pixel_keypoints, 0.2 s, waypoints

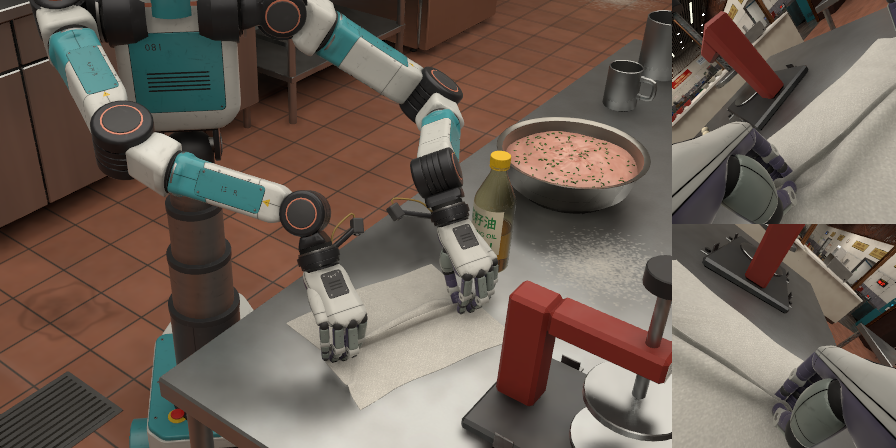R 16 192 1349, 0 84 55, 47 48 -74, 0, tips 16 44 118, 21 59 122, 4 60 121, -12 58 119, -28 60 108. L 207 132 1444, 2 86 51, -47 -44 76, 4, tips 16 -42 118, 20 -58 121, 4 -64 121, -12 -62 120, -28 -64 107. Camera 914, 1 -84 -55

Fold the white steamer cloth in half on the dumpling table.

R510594502507681502511689504t500505498i500494499m500500500r500500500l500500500 L627530501617614503627627500t500500500i500500500m500501500r500502500l500502500
